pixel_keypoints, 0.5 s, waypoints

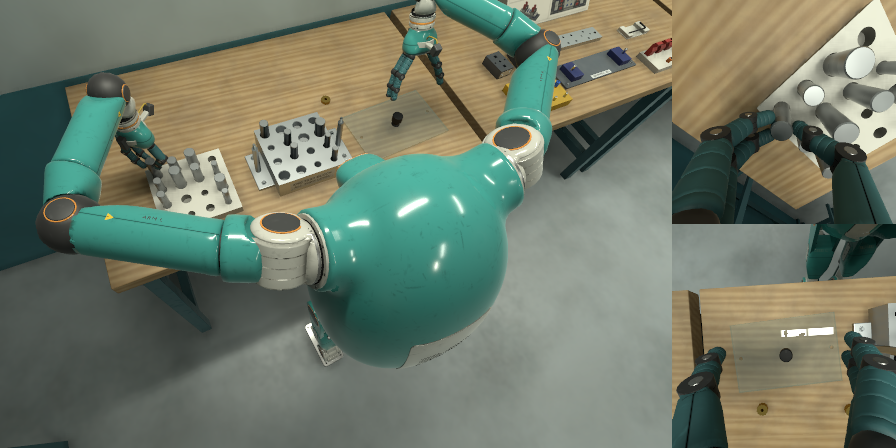R 211 -363 1008, 6 70 71, -91 34 -25, 126, tips 0 -75 146, 12 74 147, -12 74 147. L -462 -153 957, -8 44 89, 94 34 -8, 17, tips 0 17 146, 12 -18 147, -12 -17 147. Base. Camera 1771, 8 -44 -89

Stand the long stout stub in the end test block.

R583222500i500500500m500500500 L297360501320409502312405500t500485493i500512496m500513495 B500500500
